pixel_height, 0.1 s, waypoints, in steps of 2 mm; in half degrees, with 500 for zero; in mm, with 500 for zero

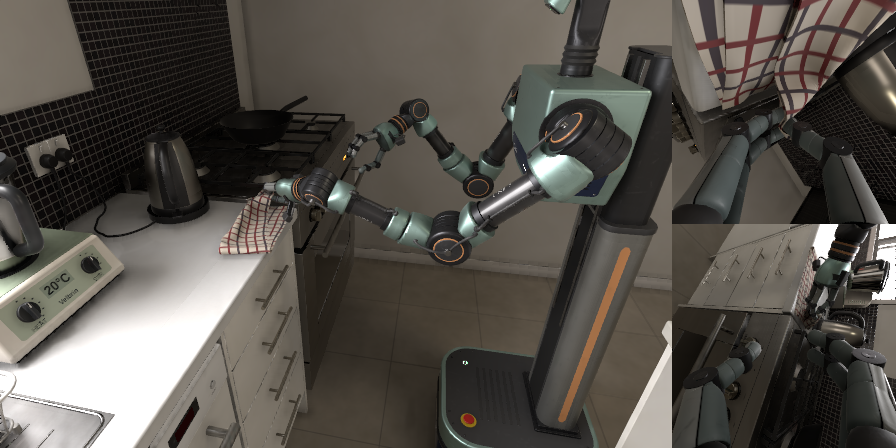R 57 431 1155, -74 51 -44, -44 -86 -25, 52, tips 0 -35 146, 12 34 147, -12 34 147. L -188 475 1032, -61 37 70, -74 -58 -34, 0, tips 0 6 146, 12 -4 148, -12 -5 147. Camera 1432, -1 49 87, 100 2 0

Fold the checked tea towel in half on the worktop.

R357160500500500500501t500500500i500500500m500500500 L282198470500503498500t500467478i500528483m500527484
